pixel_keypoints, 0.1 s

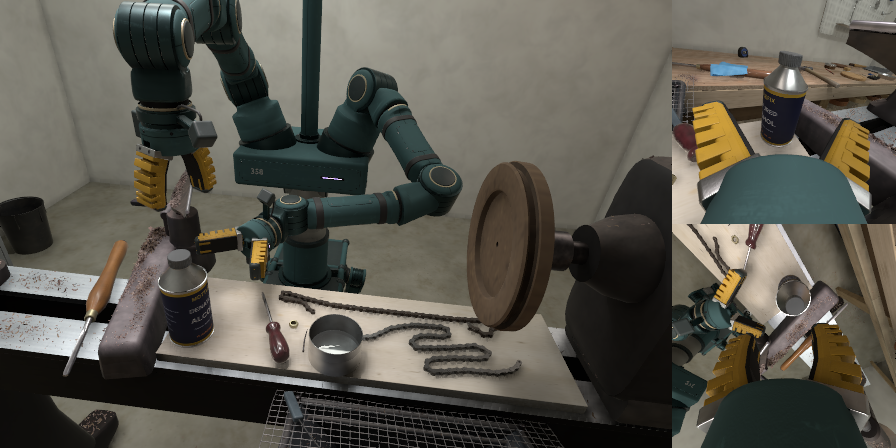R -220 -46 548, -6 87 50, -56 38 -74, 55. L -193 62 667, -51 41 -76, -86 -30 42, 87. Camera 517, 6 -86 -50

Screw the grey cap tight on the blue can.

R332292497366415495323436501 L438496515
